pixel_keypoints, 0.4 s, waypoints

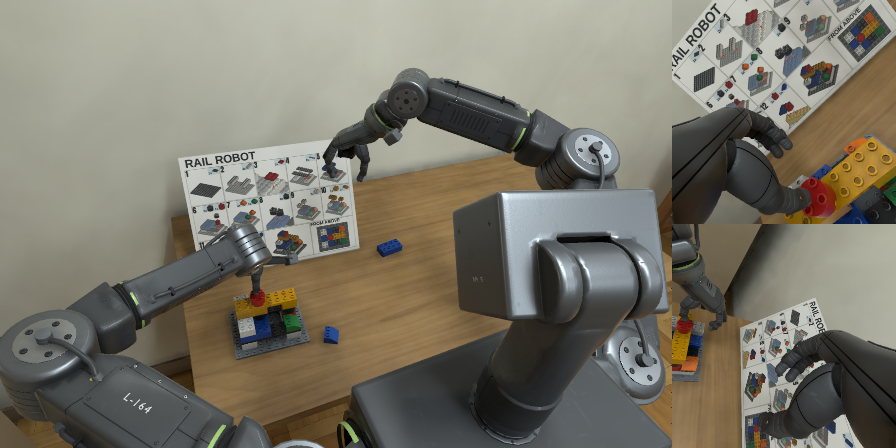R 22 -100 828, -4 77 64, -95 -22 21, 41, tips 13 13 105, 20 66 105, 5 67 105, -8 34 55, -18 33 50. L -169 116 864, -4 77 64, 27 63 -73, 41, tips 13 -13 105, 20 -67 105, 5 -66 106, -8 -34 56, -18 -33 50. Base. Camera 789, 4 -76 -64

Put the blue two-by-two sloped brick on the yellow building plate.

R515340498527428497494418499t500500500i499500500m500500500r500500500l500500500 L418532444426618446421579453t500500500i500500500m500500500r500500500l500500500
